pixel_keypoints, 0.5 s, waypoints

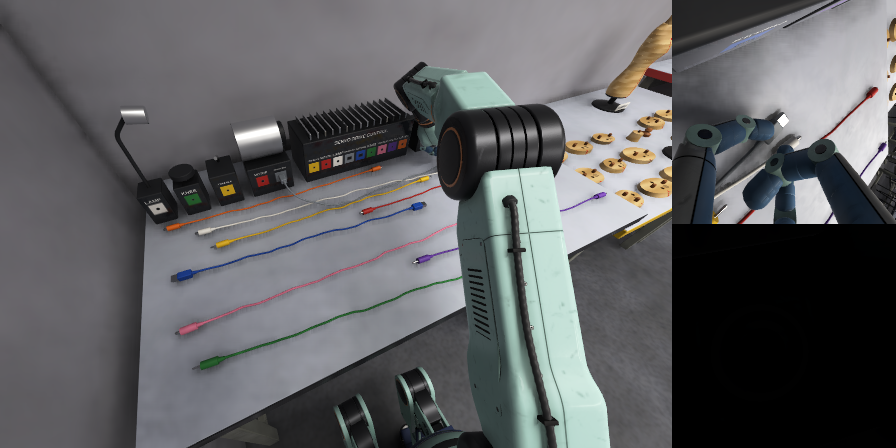R 320 -205 757, 58 38 72, 75 11 -65, 24, tips 0 -19 140, -18 -10 95, -17 12 146. Base. Camera 466, 0 -67 -75

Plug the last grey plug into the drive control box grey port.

R594365522601404511614403518t500500500i500500500m500499500
